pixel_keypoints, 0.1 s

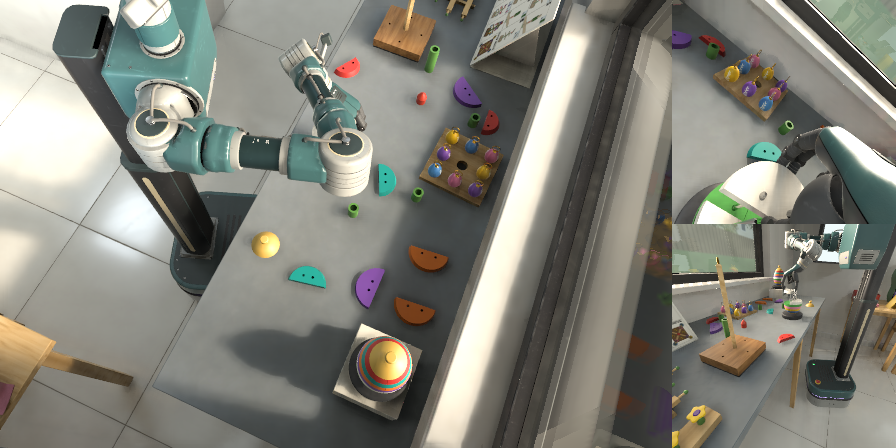R 19 -252 1287, -2 39 92, 91 38 -14, 50, tips 14 15 124, 24 79 125, 7 79 125, -10 43 56, -22 42 51. Base. Camera 2061, 4 -38 -93

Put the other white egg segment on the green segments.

R507305503496345502516356504t501511499i499494499m500493498r500499500l501500500 B500500500
